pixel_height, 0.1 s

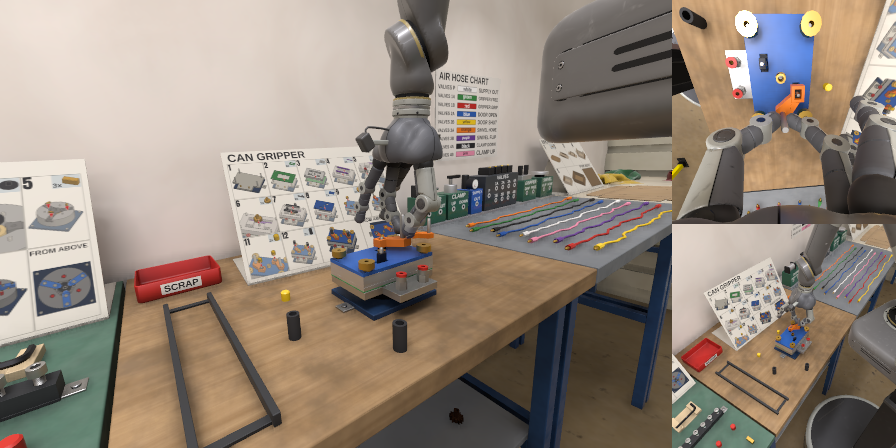R 112 121 522, -7 100 4, -48 -7 88, 3, tips 0 -15 175, 30 95 176, 0 12 178, -30 94 176. Base. Camera 241, -1 22 98, 100 6 0

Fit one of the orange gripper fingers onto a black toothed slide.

R403224116499500500497t500517492i500500500m500472485r500500500 B500500500
